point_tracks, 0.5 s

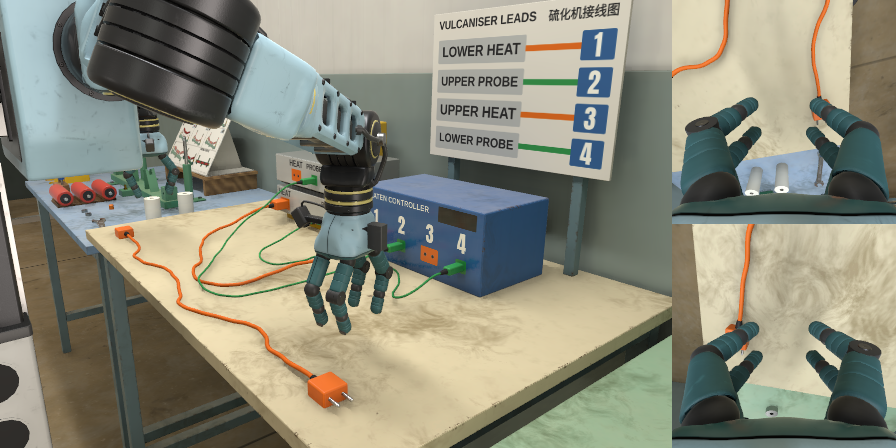R 18 111 702, 1 96 28, 62 -22 75, 51, tips 18 -33 131, 19 33 131, -19 34 131, -19 -34 131. L -426 -81 1265, 2 96 28, -93 12 -35, 53, tips 18 34 131, 19 -35 131, -19 -34 131, -19 34 131. Base. Camera 375, -1 -96 -27
0: (347.8, 219.3, 0.669)
1: (331.4, 318.2, 0.675)
2: (364.4, 299.4, 0.728)
3: (0.018, -0.033, 0.131)
4: (0.019, 0.033, 0.131)
5: (-0.019, 0.034, 0.131)
6: (-0.019, -0.034, 0.131)
10: (146.2, 136.6, 1.232)
11: (135.9, 189.9, 1.252)
12: (168.5, 186.7, 1.277)
13: (0.018, 0.034, 0.131)
14: (0.019, -0.035, 0.131)
15: (-0.019, -0.034, 0.131)
16: (-0.019, 0.034, 0.131)
base: (0.000, 0.000, 0.000)

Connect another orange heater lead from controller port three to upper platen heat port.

0: (320.6, 252.0, 0.609)
1: (297.9, 357.5, 0.621)
2: (346.7, 338.9, 0.662)
3: (0.018, -0.034, 0.131)
4: (0.019, 0.034, 0.131)
10: (118.0, 156.3, 1.235)
11: (108.4, 209.8, 1.247)
12: (140.3, 204.7, 1.289)
13: (0.018, 0.035, 0.131)
15: (-0.019, -0.035, 0.131)
16: (-0.019, 0.035, 0.131)
